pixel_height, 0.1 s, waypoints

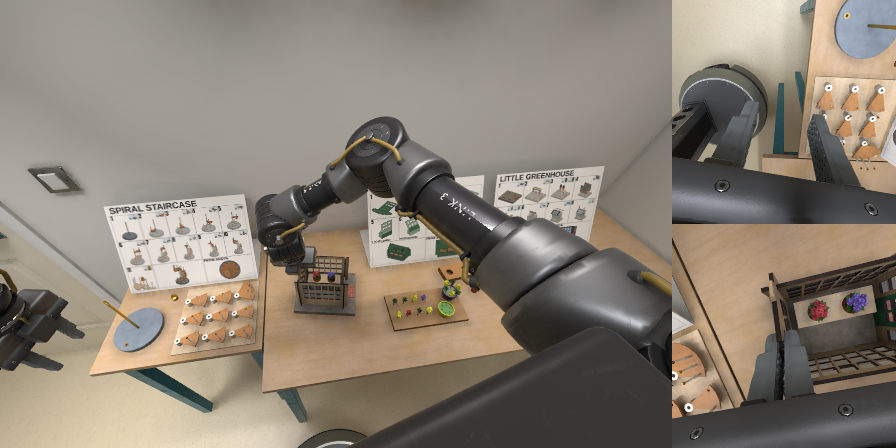R -105 629 447, 2 92 38, 100 0 -6, 4. L -500 505 171, 0 100 0, 4 0 100, 44. Base. Head -20 46. Camera 800, 0 72 70, 100 0 0

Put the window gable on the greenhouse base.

R299266162498499500496 L063348294500500501500 B500500500 E501500
